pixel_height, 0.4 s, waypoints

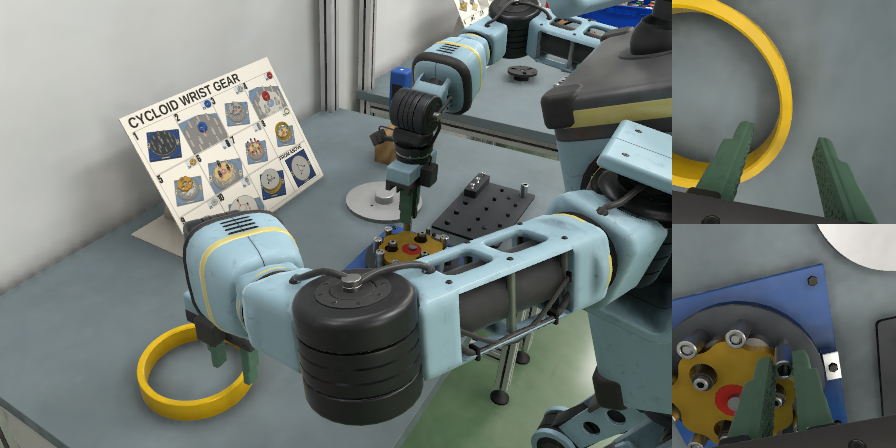R 136 607 972, 0 100 0, 54 0 84, 15. L -144 622 599, 0 100 0, 84 0 -55, 47. Base. Camera 688, 0 54 84, 100 0 0

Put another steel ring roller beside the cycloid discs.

R408217073500500500485 L234364067 B500500500
